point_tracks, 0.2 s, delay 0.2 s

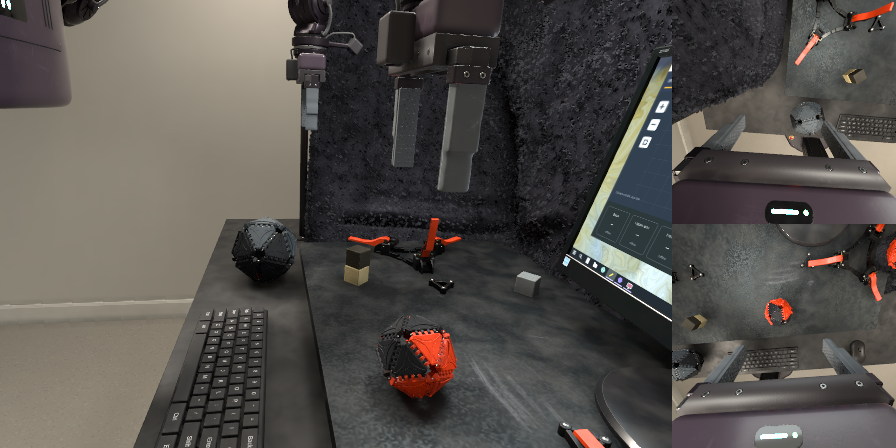R 76 -53 344, -4 96 28, 15 29 -95, 110. L -54 -202 791, -4 96 28, 15 29 -95, 110. Camera 286, 4 -96 -29
0: (439.7, 7.4, 0.310)
1: (400.8, 153.0, 0.406)
2: (456.3, 175.2, 0.283)
10: (309.1, 56.0, 0.757)
11: (310.7, 122.8, 0.730)
12: (305.3, 119.8, 0.853)

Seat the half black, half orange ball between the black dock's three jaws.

0: (447.8, -1.8, 0.291)
1: (405.1, 153.0, 0.387)
2: (466.6, 176.9, 0.264)
10: (279.9, 66.0, 0.757)
11: (288.2, 127.1, 0.712)
12: (289.1, 132.9, 0.840)
